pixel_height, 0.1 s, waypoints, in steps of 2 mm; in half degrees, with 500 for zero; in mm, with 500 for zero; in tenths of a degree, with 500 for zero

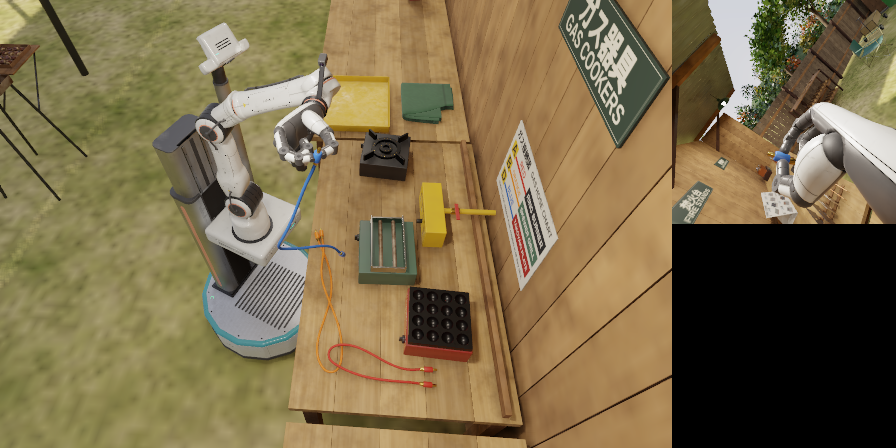R -53 628 645, 46 0 -89, -89 0 -46, 2, tips 23 48 155, 28 78 157, 9 64 89, -14 61 79, -32 59 72. Base. Camera 2212, -2 80 60, 100 2 0

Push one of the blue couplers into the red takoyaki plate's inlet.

R317160792500500500498t505520491i502482490m500500500r500500500l501500500
